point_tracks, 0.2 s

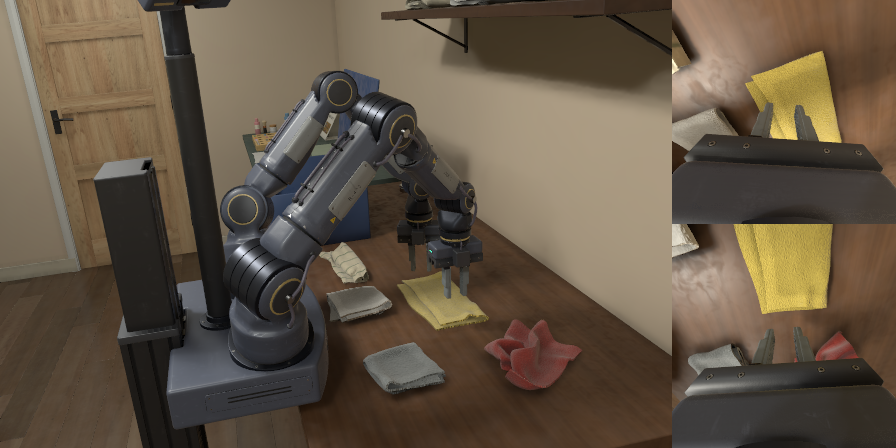R 270 151 1349, 8 94 33, 97 -14 18, 27. L 223 110 1561, 9 94 33, 97 0 -25, 31. Base. Camera 711, -8 -94 -33
0: (454.0, 240.5, 1.309)
1: (444.7, 291.5, 1.345)
2: (464.3, 288.2, 1.353)
10: (418.5, 221.8, 1.521)
11: (430.1, 265.1, 1.555)
12: (410.7, 264.7, 1.567)
base: (0.000, 0.000, 0.000)

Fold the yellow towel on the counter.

0: (448.4, 246.4, 1.331)
1: (438.8, 296.5, 1.367)
2: (459.3, 293.0, 1.376)
10: (415.7, 223.7, 1.529)
11: (426.6, 266.0, 1.567)
12: (408.4, 266.9, 1.572)
